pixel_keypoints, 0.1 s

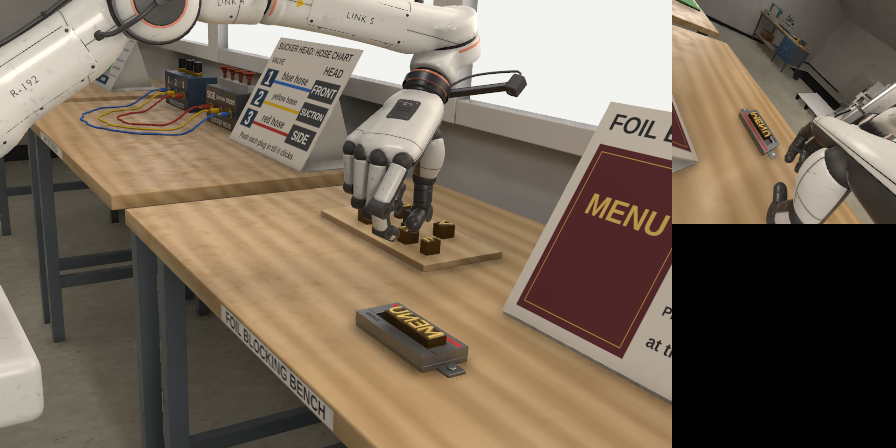R 85 18 1024, -6 96 26, -54 18 -82, 22, tips 24 36 155, 24 97 156, 9 62 105, -14 58 91, -31 57 82. Camera 393, 3 -96 -29

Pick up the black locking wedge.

R570369558567492556562501557t500502499i500500500m500501500r500500502l501499502
